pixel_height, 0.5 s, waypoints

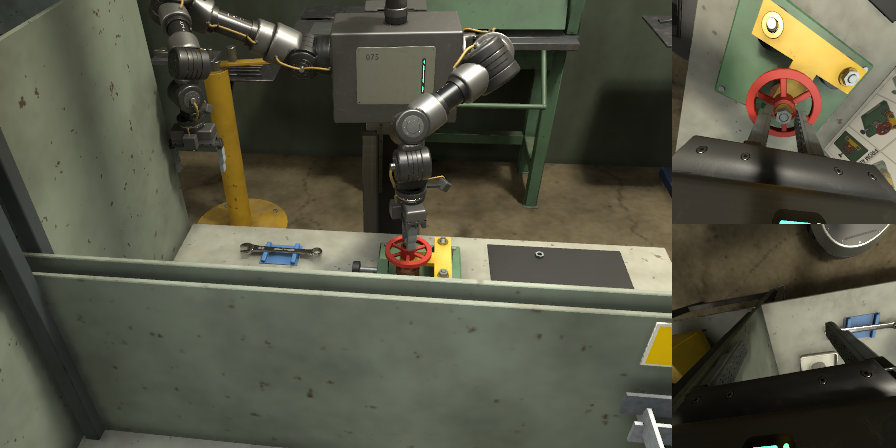R -398 815 1362, 0 100 0, 100 0 -7, 110. L 136 873 1090, 0 100 0, 14 0 -99, 31. Camera 1019, -2 60 80, 100 4 0

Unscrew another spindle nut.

R200166204 L408239147500639500500
